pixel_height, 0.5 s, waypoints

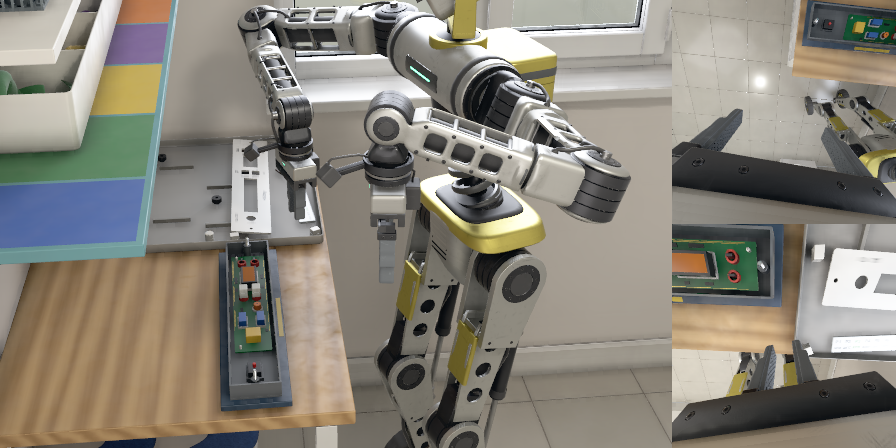R -83 976 1724, 0 100 -1, -37 0 93, 24. L 68 756 1212, 0 100 0, 4 0 100, 110. Base. Camera 1075, 0 51 86, 100 1 0

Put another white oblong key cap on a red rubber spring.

R311213057500495499496 L385251319 B500500500
